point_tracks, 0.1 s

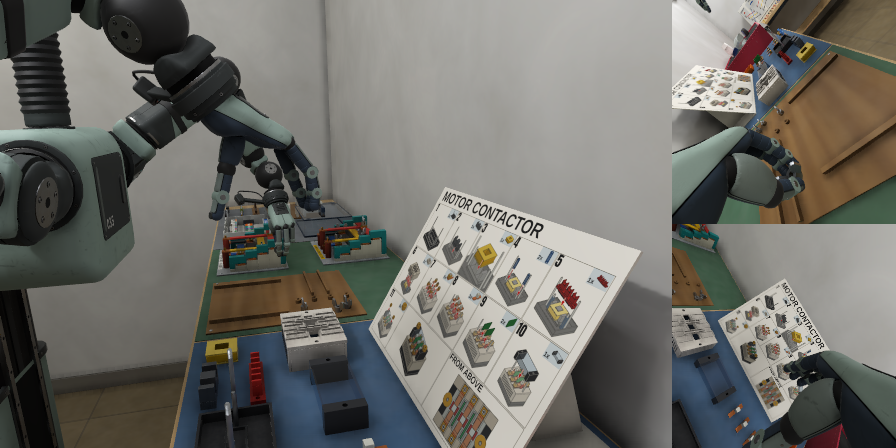R -78 -20 487, 3 97 23, 89 -13 44, 81, tips 13 -10 103, 18 89 104, 3 90 105, -11 90 102. L -137 66 1120, 5 97 24, -41 -20 89, 7, tips 13 -30 105, 20 -49 105, 6 -50 106, -8 -34 51. Base. Camera 394, -4 -97 -23
0: (253.9, 88.0, 0.459)
1: (215.1, 210.0, 0.465)
2: (305.1, 199.1, 0.509)
3: (0.013, -0.010, 0.103)
4: (0.018, 0.089, 0.104)
5: (0.003, 0.090, 0.105)
6: (-0.011, 0.090, 0.102)
10: (276.0, 201.9, 1.092)
11: (278.1, 248.2, 1.133)
12: (281.5, 251.0, 1.108)
13: (0.013, -0.030, 0.105)
14: (0.020, -0.049, 0.105)
15: (0.006, -0.050, 0.106)
16: (-0.008, -0.034, 0.051)
base: (0.000, 0.000, 0.000)

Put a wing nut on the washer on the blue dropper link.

0: (253.8, 87.9, 0.459)
1: (215.2, 209.9, 0.465)
2: (305.1, 198.9, 0.509)
10: (264.3, 192.5, 1.126)
11: (267.0, 238.0, 1.163)
12: (269.2, 239.9, 1.145)
13: (0.014, -0.042, 0.101)
14: (0.019, -0.044, 0.103)
15: (0.005, -0.044, 0.103)
16: (-0.008, -0.034, 0.050)
